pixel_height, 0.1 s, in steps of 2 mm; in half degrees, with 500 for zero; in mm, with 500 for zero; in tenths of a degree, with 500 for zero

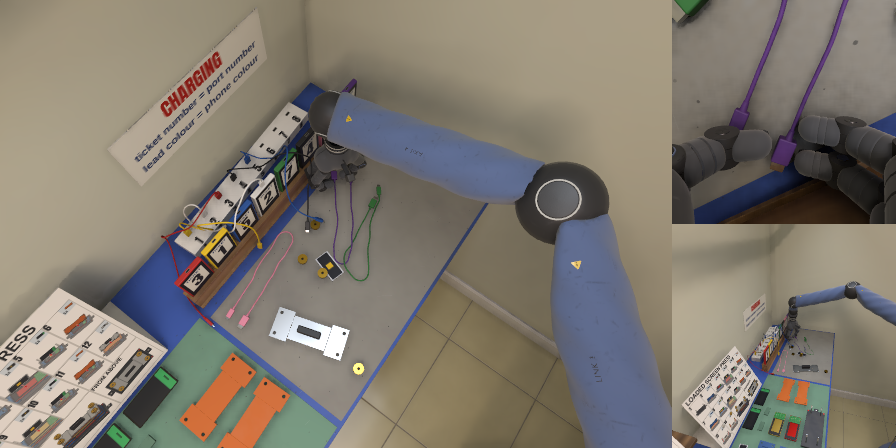R 9 1053 529, -1 100 1, -93 -1 -36, 19, tips 0 -21 158, 15 20 160, -15 20 160. Base. Camera 1880, 1 94 35, 100 -1 0

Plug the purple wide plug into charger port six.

R334178413499501499495t500504500i500496500m500496500 B500500500
